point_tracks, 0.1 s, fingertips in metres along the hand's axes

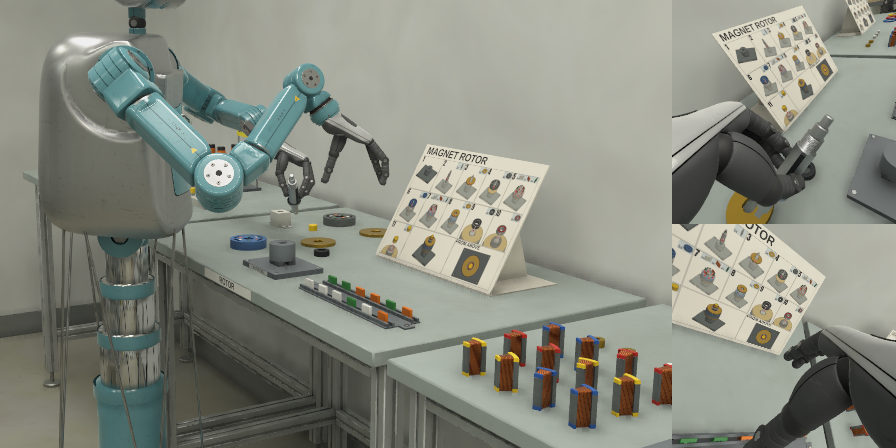R 37 -96 2029, -1 98 20, 100 0 2, 96, tips 15 -12 123, 21 106 124, 4 106 125. L -104 -79 2395, -2 95 -31, -100 0 6, 18, tips 15 -31 124, 21 -63 125, 3 -63 126. Base. Camera 551, 1 -98 -20
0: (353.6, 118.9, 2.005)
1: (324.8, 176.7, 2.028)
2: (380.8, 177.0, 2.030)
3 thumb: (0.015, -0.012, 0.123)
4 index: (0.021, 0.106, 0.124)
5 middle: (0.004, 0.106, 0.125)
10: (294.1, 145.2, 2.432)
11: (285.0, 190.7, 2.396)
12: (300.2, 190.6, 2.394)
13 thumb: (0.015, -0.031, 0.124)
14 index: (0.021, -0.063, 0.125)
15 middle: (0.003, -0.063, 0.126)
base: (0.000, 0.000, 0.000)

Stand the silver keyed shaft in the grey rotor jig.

0: (353.5, 118.9, 2.005)
1: (324.8, 176.7, 2.027)
2: (380.7, 177.0, 2.030)
10: (293.3, 147.7, 2.399)
11: (285.1, 190.6, 2.347)
12: (294.6, 190.6, 2.344)
13 thumb: (0.017, -0.057, 0.113)
14 index: (0.020, -0.046, 0.119)
15 middle: (0.005, -0.053, 0.121)
